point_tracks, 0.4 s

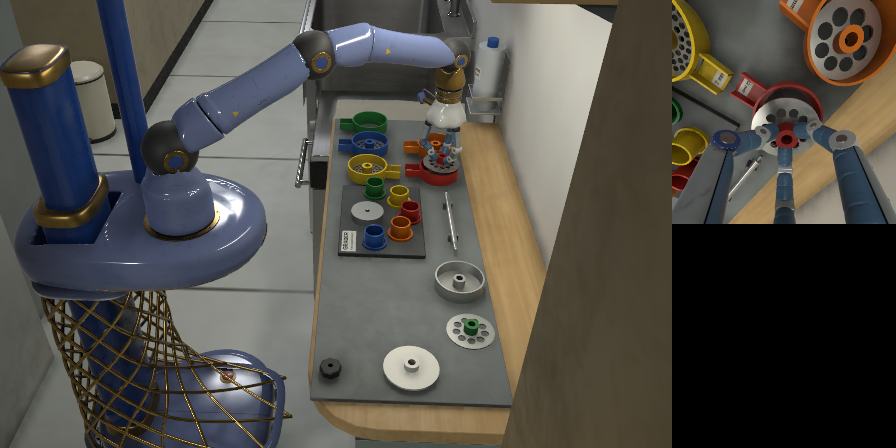R 253 -165 1561, -1 80 60, 100 -2 4, 20, tips 0 -15 145, 16 11 146, -15 10 146. Base. Camera 1742, 0 -80 -60
0: (445.7, 109.2, 1.489)
1: (432.1, 154.5, 1.560)
2: (448.4, 154.2, 1.562)
3: (0.000, -0.015, 0.145)
4: (0.016, 0.011, 0.146)
5: (-0.015, 0.010, 0.146)
base: (0.000, 0.000, 0.000)

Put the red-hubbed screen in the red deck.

0: (444.8, 109.7, 1.501)
1: (434.4, 154.6, 1.573)
2: (444.6, 154.3, 1.574)
3: (0.000, -0.008, 0.142)
4: (0.006, 0.005, 0.141)
5: (-0.006, 0.007, 0.142)
